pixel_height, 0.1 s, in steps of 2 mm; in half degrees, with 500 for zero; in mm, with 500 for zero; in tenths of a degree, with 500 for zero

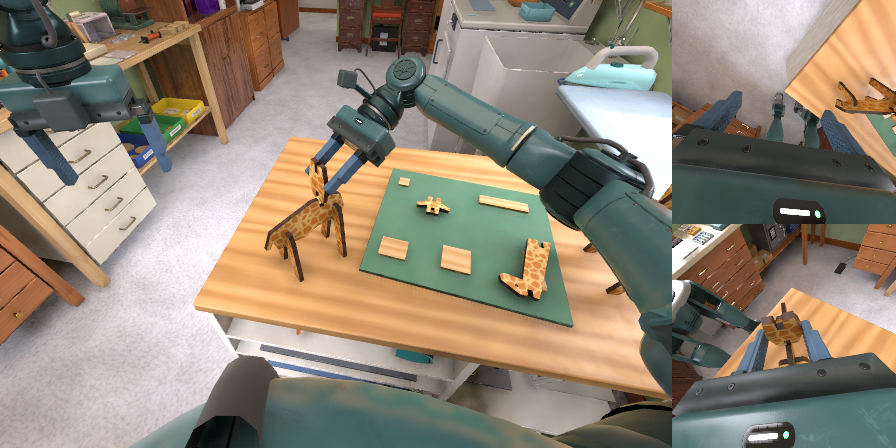R -24 308 410, -67 57 -47, -57 0 82, 47. L -299 239 341, 0 100 0, 97 0 26, 110. Base. Camera 1334, 0 72 70, 100 0 0

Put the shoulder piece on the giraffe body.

R321182508500500500491 B500500500
